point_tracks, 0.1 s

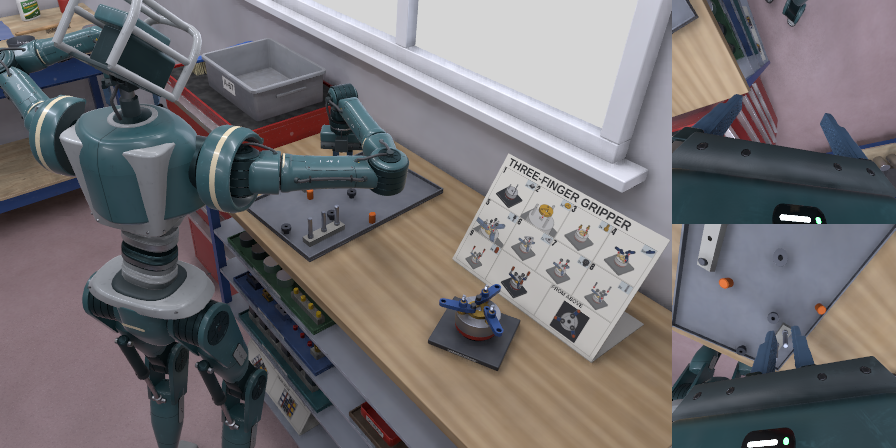R 19 -145 1639, 1 81 59, 99 5 -9, 22. L -545 -317 1663, 1 80 60, -100 5 -5, 110. Base. Camera 1023, -1 -80 -60
0: (341.8, 128.3, 1.568)
1: (334.3, 168.3, 1.641)
2: (349.7, 169.0, 1.637)
10: (124.5, 64.1, 1.591)
11: (109.7, 107.3, 1.660)
12: (158.3, 105.4, 1.667)
base: (0.000, 0.000, 0.000)

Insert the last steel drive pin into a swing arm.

0: (329.7, 123.0, 1.599)
1: (322.5, 162.5, 1.671)
2: (337.7, 162.7, 1.670)
10: (124.5, 63.9, 1.591)
11: (109.8, 107.1, 1.660)
12: (158.4, 105.1, 1.666)
